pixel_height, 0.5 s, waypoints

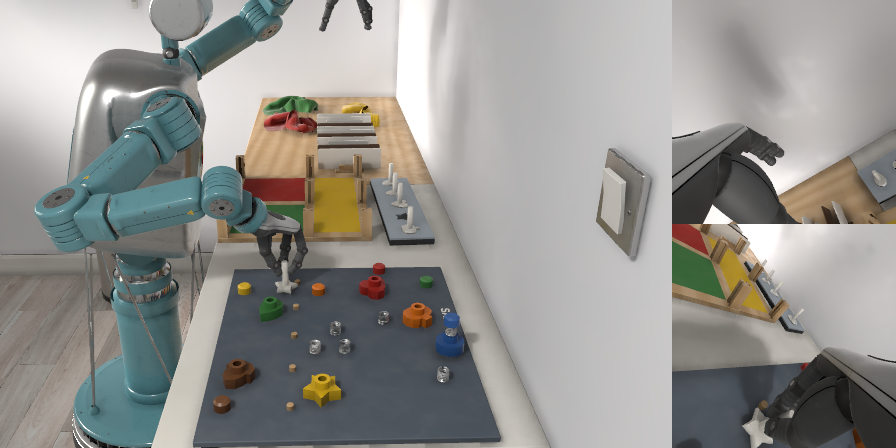R -99 592 1126, 8 100 6, 80 -10 59, 1, tips 14 35 124, 21 48 125, 4 54 125. L 24 238 1756, 0 100 0, -97 0 -25, 96, tips 15 12 123, 21 -106 124, 4 -106 125. Base. Camera 652, 0 41 91, 100 0 0

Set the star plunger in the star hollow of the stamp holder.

R286236118500500500499t502511498i500499500m501492497 L345025413 B500500500
